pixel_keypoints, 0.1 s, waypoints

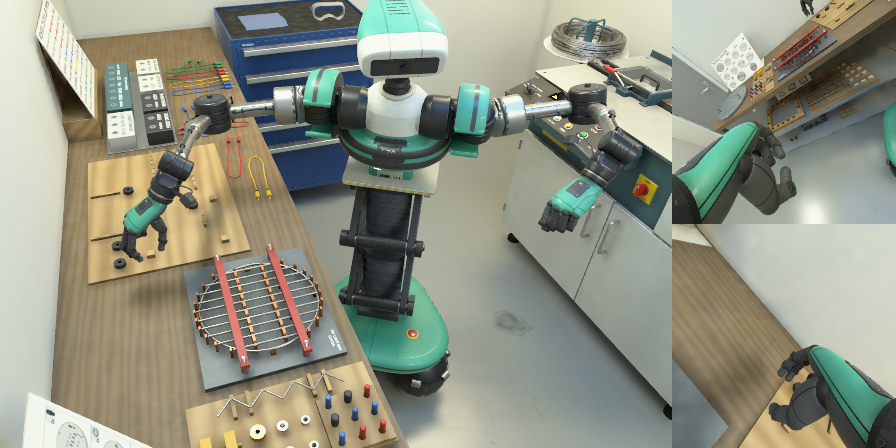R -442 63 1310, -3 77 63, -82 35 -46, 40, tips 15 20 125, 24 74 125, 6 75 125, -10 40 66, -22 39 60. L 505 13 1276, -2 78 62, 86 -30 41, 5, tips 18 -32 106, 18 -61 108, 6 -44 74, -10 -41 66, -22 -39 59. Base. Camera 965, 1 -78 -63

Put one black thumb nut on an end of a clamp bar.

R282470533305521531282536529t500500500i500500500m500500500r500500499l500500500 L730444500720504501711510499t500501500i500501500m500500500r500500500l500500499 B500500500
